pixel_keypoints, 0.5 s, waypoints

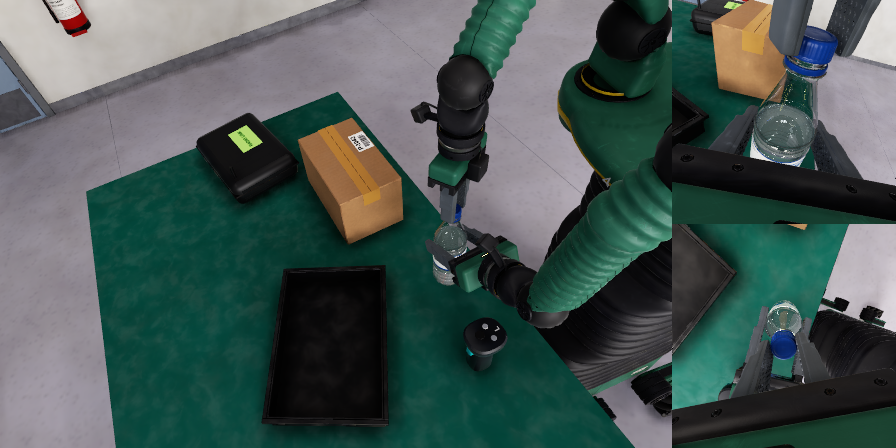R 211 -29 820, 14 62 77, 59 -68 44, 30. L 221 30 906, -33 -34 88, 89 -41 17, 64. Camera 1696, -14 -62 -77

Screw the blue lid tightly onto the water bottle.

R620403501610474518621476485 L646559500625510500593533501
